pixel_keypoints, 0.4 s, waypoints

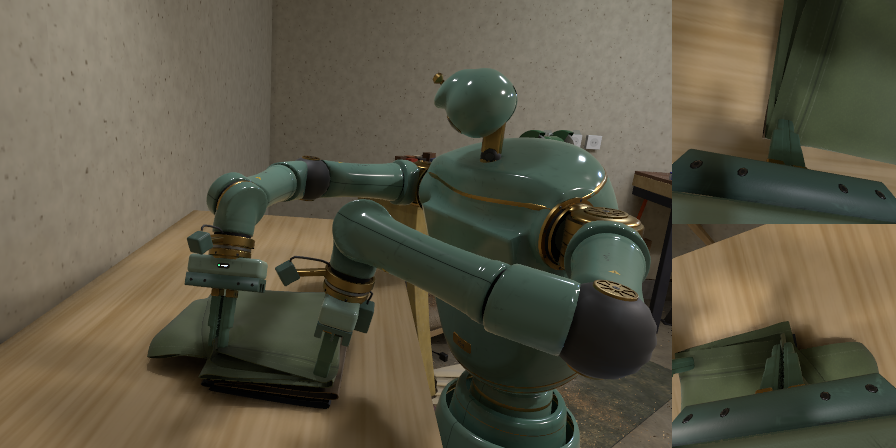R -174 170 710, -10 98 -16, -99 -8 9, 3. L -19 204 687, -26 92 29, 12 -26 96, 0. Base. Camera 1231, 6 -96 -27

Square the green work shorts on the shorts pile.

R389553496384675496372673495 L508603501487706504485720498
